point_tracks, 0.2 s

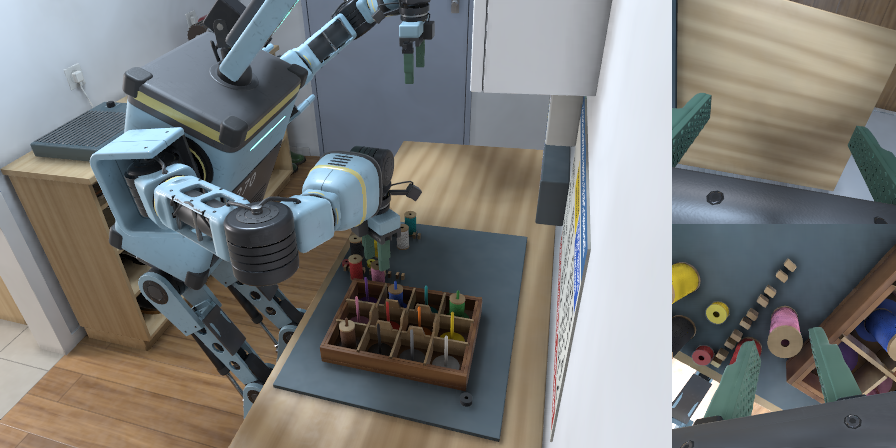R 82 69 1110, 10 83 54, 52 42 -74, 40. L 193 -375 1342, 9 83 55, 33 -55 77, 110. Base. Camera 751, -9 -83 -55
0: (372.2, 206.6, 1.045)
1: (367.3, 250.3, 1.133)
2: (384.5, 264.4, 1.088)
10: (413.3, 18.2, 1.276)
11: (419.7, 60.6, 1.392)
12: (407.9, 78.3, 1.292)
base: (0.000, 0.000, 0.000)

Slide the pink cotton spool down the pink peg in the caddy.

0: (372.5, 212.5, 1.053)
1: (367.7, 255.5, 1.140)
2: (384.7, 269.7, 1.095)
10: (413.3, 18.1, 1.275)
11: (419.7, 60.6, 1.391)
12: (407.9, 78.3, 1.291)
